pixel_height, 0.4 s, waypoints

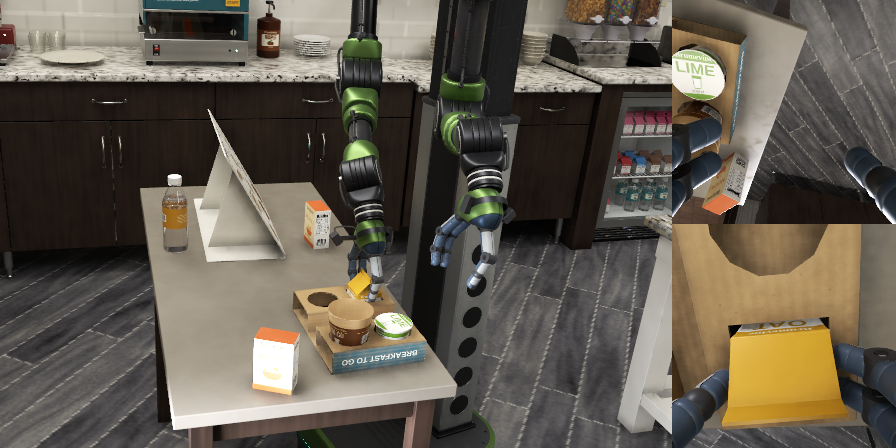R 110 743 1463, 0 100 0, -34 0 94, 57, tips 0 -38 145, 12 37 147, -12 37 146. L 251 582 1232, -27 95 -15, 47 0 -88, 76, tips 0 47 145, 12 -46 147, -12 -46 147. Base. Camera 811, 2 38 92, 100 -6 0

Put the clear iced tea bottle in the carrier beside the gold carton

R365278084500501500505t500497500i500503500m500503500 L456268229500500500501t500501500m500500500 B500500500
